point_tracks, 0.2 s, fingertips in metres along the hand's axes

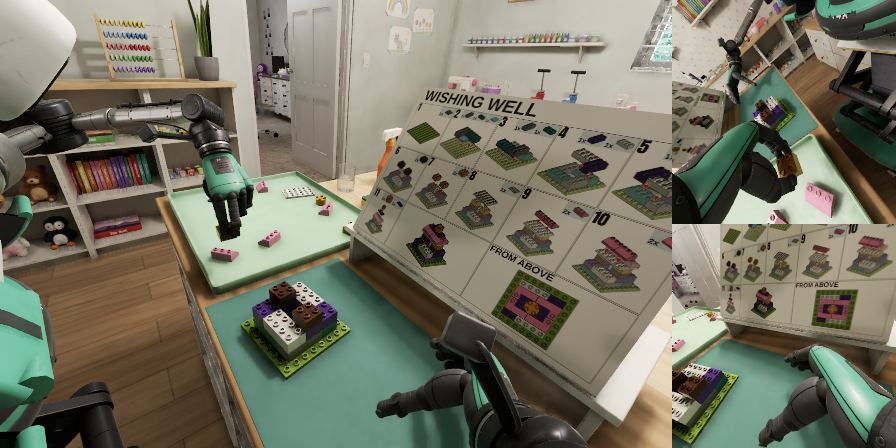R 97 182 364, -52 38 77, 71 -31 63, 96, tips 15 -12 123, 21 106 124, 4 106 125, -13 107 122, -28 104 102. L -214 7 586, -5 87 48, -56 -42 71, 26, tips 14 -26 124, 23 -66 126, 7 -67 125, -10 -43 56, -22 -42 51. Camera 393, 4 -88 -48
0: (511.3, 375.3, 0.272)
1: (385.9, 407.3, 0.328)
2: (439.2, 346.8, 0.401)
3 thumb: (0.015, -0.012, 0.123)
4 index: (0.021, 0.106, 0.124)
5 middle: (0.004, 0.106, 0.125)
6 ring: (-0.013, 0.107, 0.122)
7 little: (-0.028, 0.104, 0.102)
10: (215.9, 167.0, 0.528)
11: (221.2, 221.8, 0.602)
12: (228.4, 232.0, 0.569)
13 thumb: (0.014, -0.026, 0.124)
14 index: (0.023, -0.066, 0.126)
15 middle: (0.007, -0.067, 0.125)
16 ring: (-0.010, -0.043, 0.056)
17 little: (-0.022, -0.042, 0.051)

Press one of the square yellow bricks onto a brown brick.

0: (512.4, 374.1, 0.271)
1: (386.7, 406.2, 0.327)
2: (439.9, 345.7, 0.400)
10: (227.6, 168.2, 0.496)
11: (232.8, 227.9, 0.564)
12: (239.4, 235.0, 0.543)
13 thumb: (0.017, -0.050, 0.116)
14 index: (0.022, -0.053, 0.122)
15 middle: (0.006, -0.056, 0.121)
17 little: (-0.021, -0.042, 0.051)
